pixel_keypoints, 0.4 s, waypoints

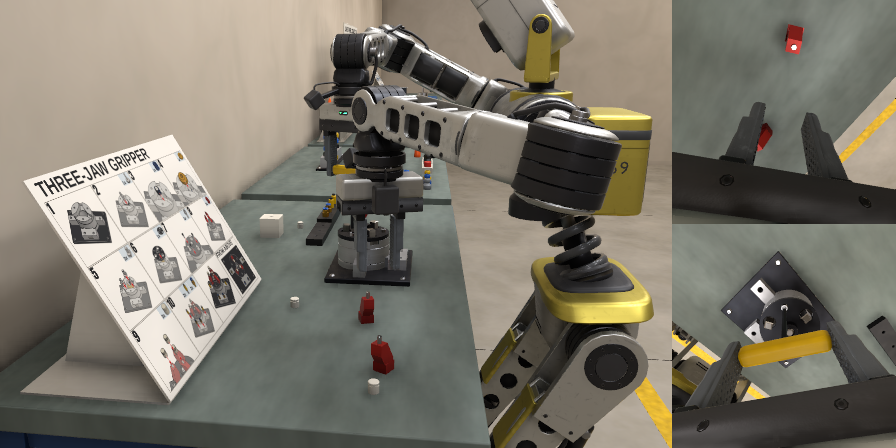R 28 -95 1135, 1 97 26, -80 -15 58, 79. L 59 51 877, 1 96 26, 99 -5 16, 36. Base. Camera 1257, 0 -97 -26

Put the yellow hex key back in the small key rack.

R514310497535415500495408495 L542427500
